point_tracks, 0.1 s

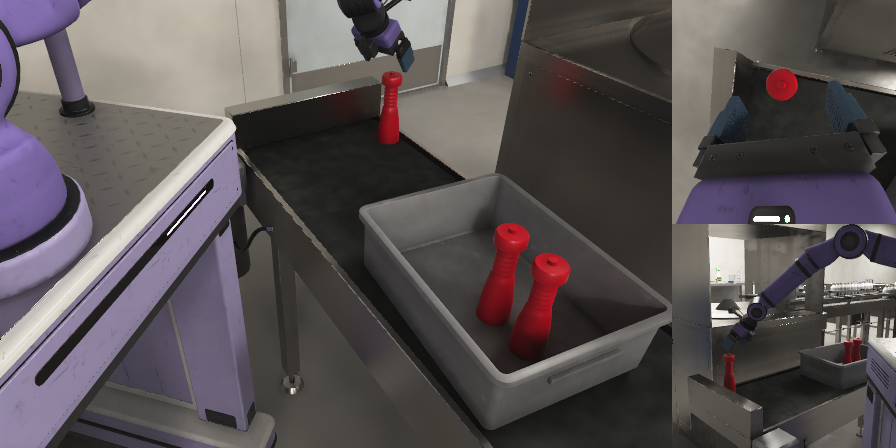R 117 -375 1233, 38 39 84, 76 39 -52, 94. Camera 654, 0 -80 -60
0: (369.9, 18.3, 1.132)
1: (367.2, 50.1, 1.262)
2: (408.3, 61.8, 1.203)

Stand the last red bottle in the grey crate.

0: (369.2, 22.0, 1.139)
1: (366.5, 53.0, 1.269)
2: (407.6, 64.5, 1.211)
